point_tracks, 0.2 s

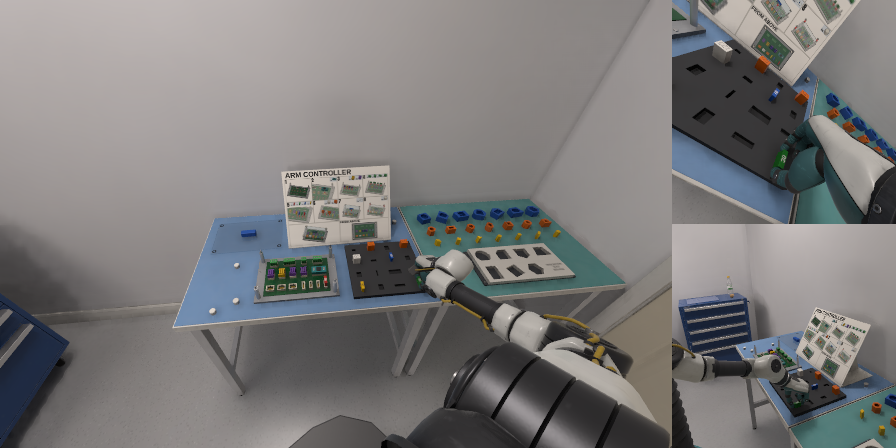R 286 193 895, -1 76 65, -11 -65 75, 14, tips 15 26 125, 15 68 126, 6 43 74, -10 40 66, -21 39 59. Base. Head -36 40. Camera 761, 1 -76 -65
0: (426.7, 255.7, 0.817)
1: (420.3, 283.6, 0.882)
2: (416.8, 275.4, 0.908)
3: (0.015, 0.026, 0.125)
4: (0.015, 0.068, 0.126)
5: (0.006, 0.043, 0.074)
6: (-0.010, 0.040, 0.066)
7: (-0.021, 0.039, 0.059)
base: (0.000, 0.000, 0.000)
head: (-0.627, 0.697)

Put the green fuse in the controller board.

0: (426.6, 255.7, 0.817)
1: (419.5, 281.8, 0.888)
2: (417.5, 277.0, 0.903)
3: (0.015, 0.032, 0.123)
4: (0.016, 0.060, 0.124)
5: (0.006, 0.044, 0.074)
7: (-0.021, 0.040, 0.059)
